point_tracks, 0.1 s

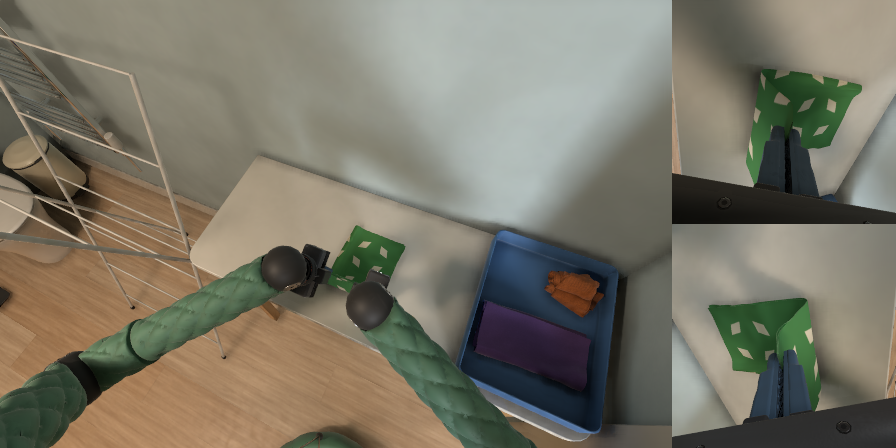R 86 163 846, 12 7 99, -36 93 -3, 2. L -24 121 880, 37 16 91, 36 -93 2, 2. Base. Camera 953, -8 -48 -87
0: (369.8, 297.6, 0.727)
1: (372.3, 286.3, 0.847)
2: (369.0, 295.0, 0.846)
10: (303.7, 269.2, 0.770)
11: (327.0, 267.2, 0.880)
12: (323.8, 275.5, 0.879)
base: (0.000, 0.000, 0.000)

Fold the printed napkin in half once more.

0: (375.2, 283.2, 0.726)
1: (375.3, 278.1, 0.846)
2: (372.3, 285.9, 0.844)
10: (309.8, 255.6, 0.769)
11: (330.6, 259.3, 0.880)
12: (327.6, 266.7, 0.878)
